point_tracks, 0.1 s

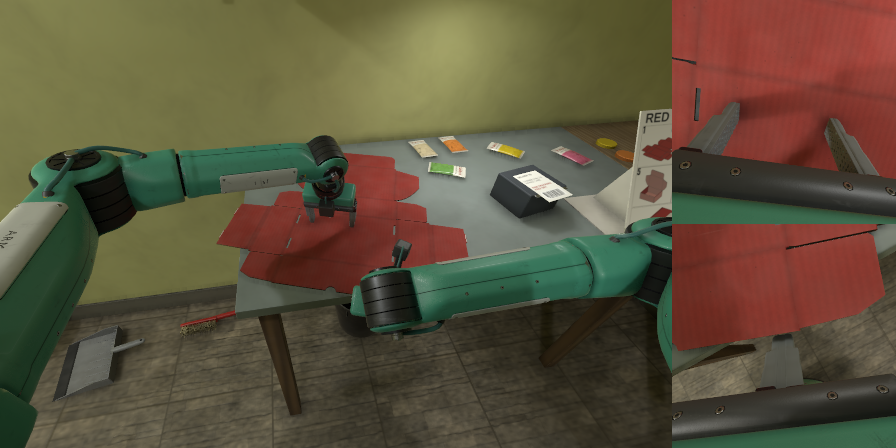R 93 167 608, 10 31 94, 98 11 -14, 0. L -10 -12 763, 5 53 84, 98 12 -13, 90. Base. Head 5 43. Camera 526, 0 -73 -68
0: (384.9, 303.3, 0.495)
1: (376.6, 306.5, 0.610)
2: (386.8, 308.0, 0.607)
10: (327.8, 188.0, 0.662)
11: (353.0, 220.9, 0.756)
12: (309.5, 215.8, 0.770)
base: (0.000, 0.000, 0.000)
head: (0.083, 0.745)

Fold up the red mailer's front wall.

0: (386.2, 295.0, 0.498)
1: (377.6, 299.8, 0.613)
2: (387.7, 301.2, 0.610)
10: (327.8, 195.8, 0.674)
11: (352.4, 228.4, 0.766)
12: (309.5, 223.2, 0.781)
